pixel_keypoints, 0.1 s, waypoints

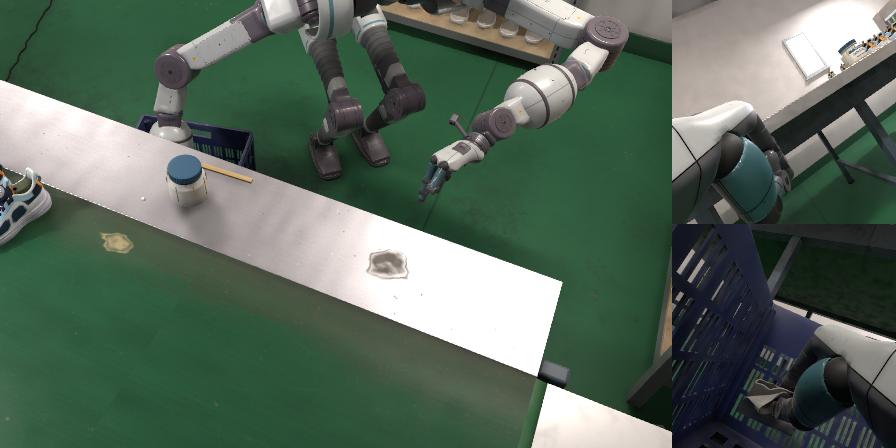R -499 123 2203, 11 99 9, 2 9 -100, 0, tips 22 46 154, 26 66 156, 9 56 79. L 218 -67 1666, -47 83 29, 47 -4 88, 0, tips 30 -54 100, 26 -60 154, 8 -54 93. Camera 1997, 4 -60 -80

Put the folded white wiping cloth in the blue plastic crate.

R343513517349565519348567515t502514496i502486495m500500500 L613395500589458500586458500t500500501i500501500m500500500
